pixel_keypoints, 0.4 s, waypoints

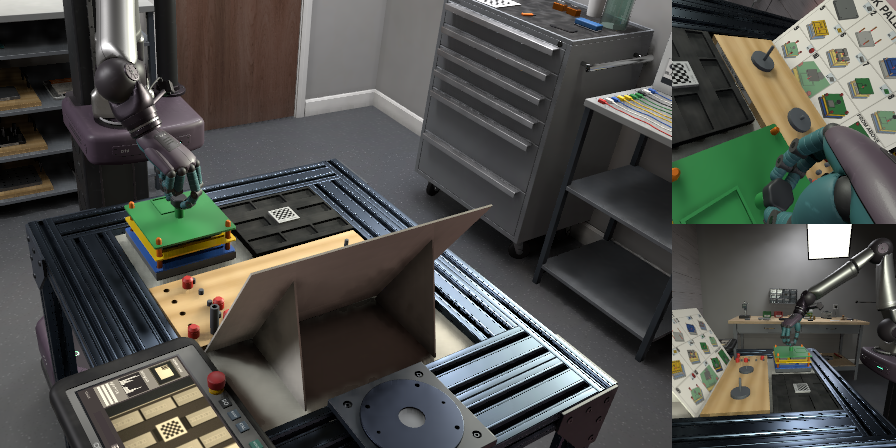R -293 -49 1304, -10 84 54, 90 30 -31, 22, tips 14 27 124, 24 63 125, 6 64 125, -10 43 56, -22 42 51. Base. Camera 1643, 9 -84 -53

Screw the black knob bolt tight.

R342374501341456502347465499t503514497i499494498m500495498r500500500l500500500 B500500500
